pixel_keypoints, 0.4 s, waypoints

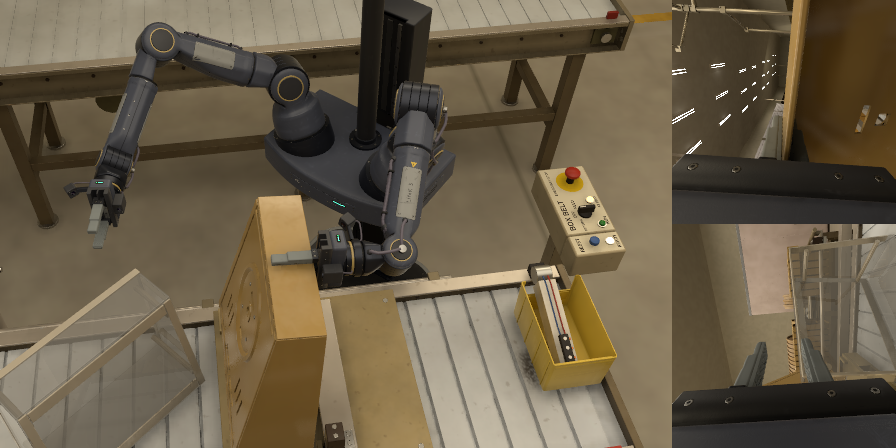R -519 26 1679, 1 75 -66, -1 66 75, 40. L -106 70 1410, -98 5 -19, -10 68 72, 4. Camera 1628, 2 -65 -76

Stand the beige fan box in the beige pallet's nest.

R271456500 L504573523441583522441573525
